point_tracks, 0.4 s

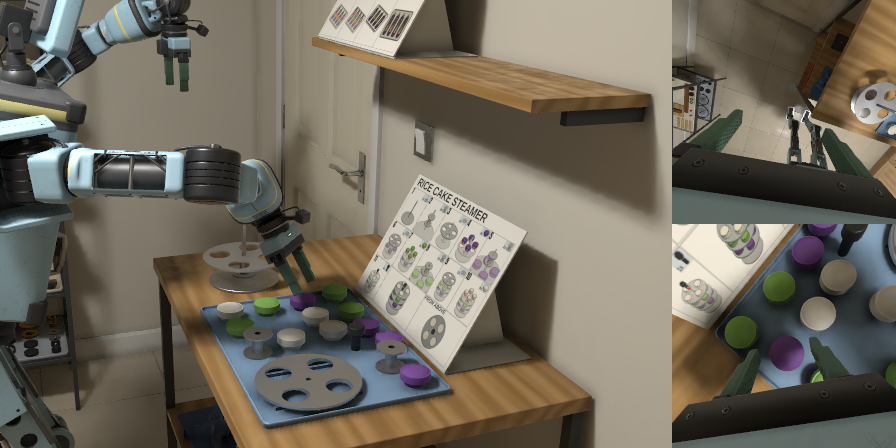R -71 126 1704, 45 89 12, -32 29 -90, 69. L -417 -367 2079, -2 95 32, 48 29 -83, 110. Base. Camera 725, 2 -95 -32
0: (276.3, 232.3, 1.689)
1: (309.1, 274.6, 1.744)
2: (294.4, 289.2, 1.663)
10: (173.9, 35.7, 2.041)
11: (183.8, 86.2, 2.025)
12: (168.2, 79.2, 2.133)
base: (0.000, 0.000, 0.000)

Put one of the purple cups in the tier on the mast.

0: (275.7, 235.4, 1.691)
1: (308.5, 277.5, 1.746)
2: (293.9, 292.3, 1.666)
10: (173.8, 35.7, 2.041)
11: (183.8, 86.2, 2.025)
12: (168.1, 79.1, 2.133)
